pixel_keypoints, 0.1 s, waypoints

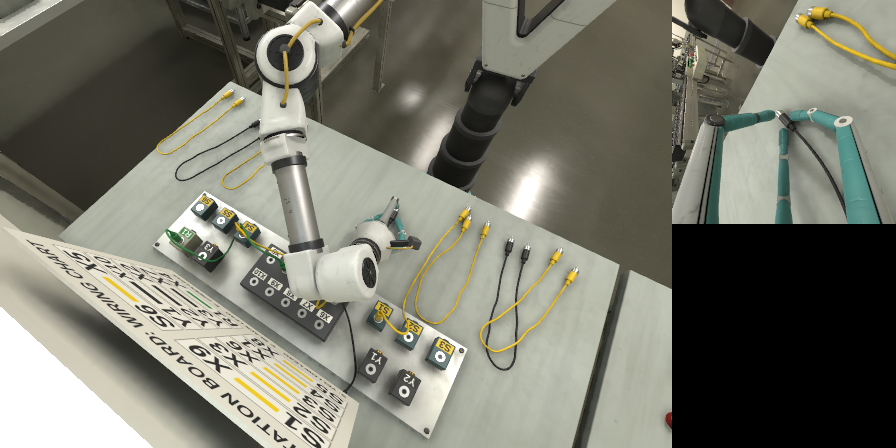R 131 -19 763, 38 -34 86, -27 84 46, 24, tips 0 -22 199, 15 8 200, -15 8 199. Base. Camera 688, -2 -46 -89

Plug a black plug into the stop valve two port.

R541515500557476502552496498t500500500i494499499m504499501 B501499500
